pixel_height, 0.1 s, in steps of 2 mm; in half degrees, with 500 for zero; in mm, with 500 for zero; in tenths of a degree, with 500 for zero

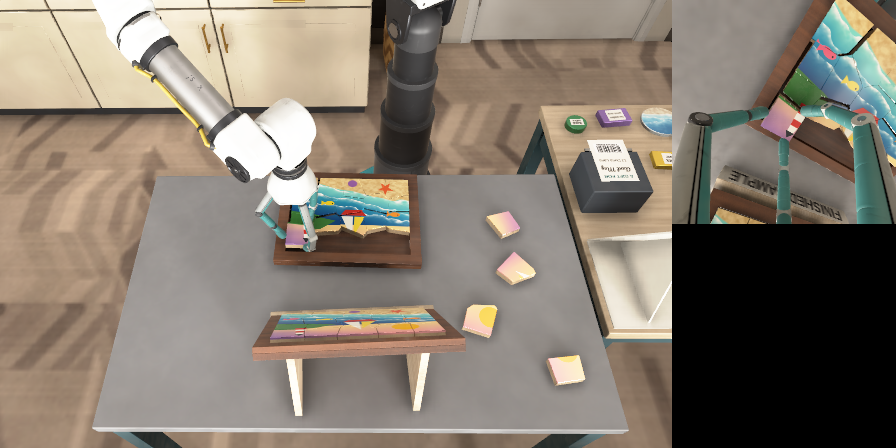R -89 865 563, 0 100 0, 100 0 0, 50, tips 0 -31 199, 28 16 199, -27 15 199. Base. Camera 1734, -1 83 56, 100 2 0

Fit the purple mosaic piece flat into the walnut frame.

R297234433500500500485t500502500i491498499m508497499 B500500500
